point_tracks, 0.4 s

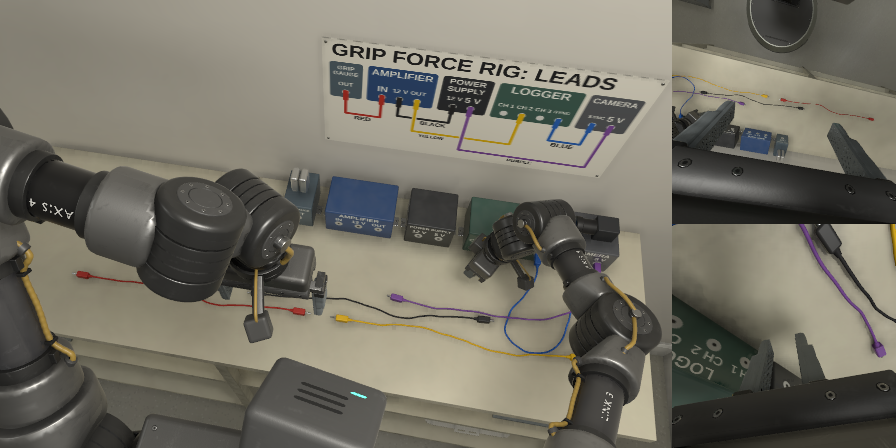R 308 96 1279, -16 35 93, -65 67 -36, 27. L -81 93 733, 1 47 88, -98 -15 9, 110. Base. Camera 1235, -1 -47 -88
0: (495.8, 249.8, 1.167)
1: (479.3, 258.7, 1.287)
2: (467.4, 273.6, 1.270)
10: (260.0, 255.9, 0.627)
11: (222.0, 287.6, 0.738)
12: (321.4, 304.4, 0.727)
base: (0.000, 0.000, 0.000)

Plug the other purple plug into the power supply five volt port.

0: (463.4, 250.3, 1.172)
1: (446.2, 259.4, 1.291)
2: (437.7, 276.5, 1.271)
10: (259.5, 255.8, 0.627)
11: (221.7, 287.5, 0.738)
12: (321.1, 304.2, 0.727)
